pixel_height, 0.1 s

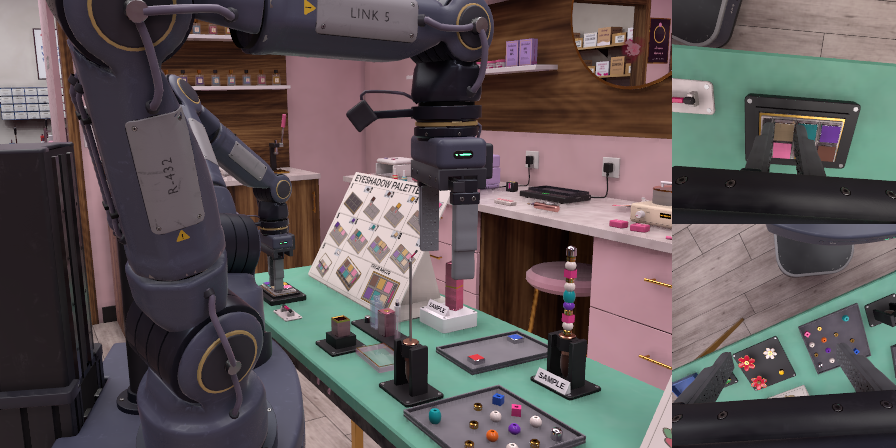R 110 158 641, 0 100 0, -12 0 99, 110. L -149 412 1410, 0 100 0, -44 0 90, 21. Base. Camera 451, 0 19 98, 100 2 0

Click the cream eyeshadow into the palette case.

R443251293 L275282039500500500515
